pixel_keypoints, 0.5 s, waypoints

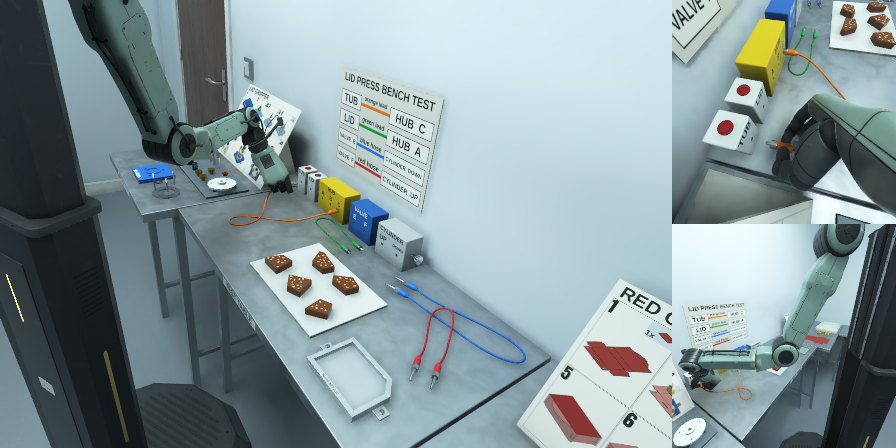R -167 -126 1450, 18 46 87, 41 76 -50, 0, tips 23 41 129, 25 67 131, 8 54 76, -14 52 67. Base. Camera 641, 8 -87 -49

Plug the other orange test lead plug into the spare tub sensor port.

R440412503451441501452444505t501505498i501495498m500500500r500499501 B500500500
